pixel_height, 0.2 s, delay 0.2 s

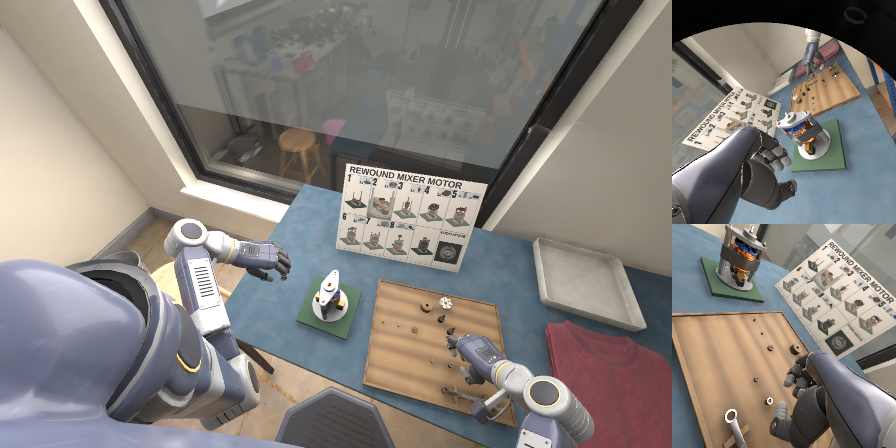R 299 700 134, -1 100 0, -29 0 96, 11, tips 17 28 106, 18 65 108, 7 43 74, -10 40 66, -21 39 59. L -159 610 320, 20 98 3, -97 21 -13, 19, tips 15 -30 125, 21 -64 125, 4 -65 126, -12 -65 122, -28 -67 109. Base. Camera 764, 0 77 63, 100 0 0

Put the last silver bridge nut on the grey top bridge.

R456362064500500500517t502482515i497521515m500500499r500500500l500500500 L275276154t500500500i500500500m500500501r500500500l500500500 B500500500
